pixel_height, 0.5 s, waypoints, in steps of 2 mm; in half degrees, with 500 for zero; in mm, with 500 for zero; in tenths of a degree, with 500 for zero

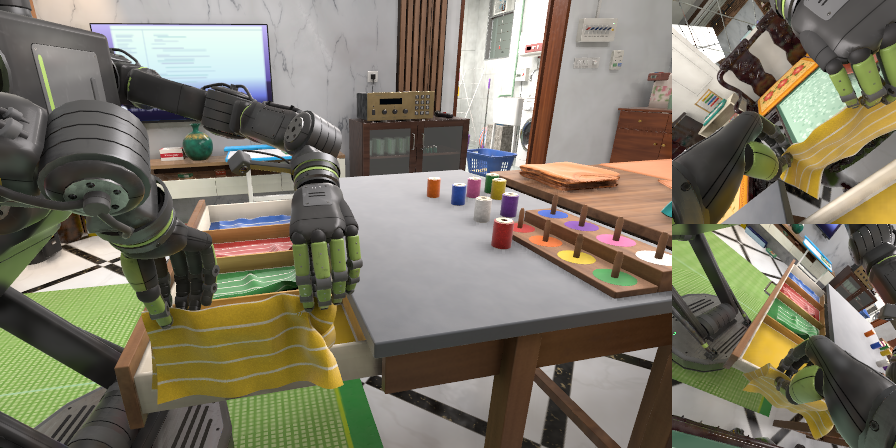R -198 239 377, 0 100 1, -11 -1 99, 0, tips 16 42 122, 21 57 125, 4 56 124, -12 53 122, -28 55 109. L -32 235 403, 4 97 -22, -8 22 97, 0, tips 15 -42 122, 21 -54 125, 4 -54 124, -12 -51 122, -28 -53 109. Base. Camera 1041, -1 33 94, 100 2 0

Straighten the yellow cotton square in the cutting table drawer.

R167318399499500501500t501507498i499495499m500498499r500500500l500501500 L313300400500500500500t501494498i500505498m500502499r500500500l500500500 B500500500
